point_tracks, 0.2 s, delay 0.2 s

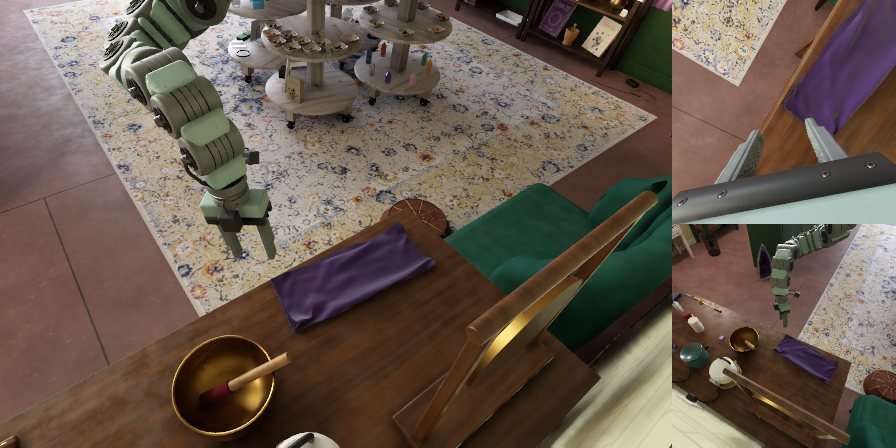R -162 53 829, 12 69 71, 98 2 -19, 60. Base. Camera 775, 5 -68 -74
0: (235.5, 205.7, 0.744)
1: (234.1, 249.0, 0.837)
2: (272.6, 250.4, 0.821)
base: (0.000, 0.000, 0.000)

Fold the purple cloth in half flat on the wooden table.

done
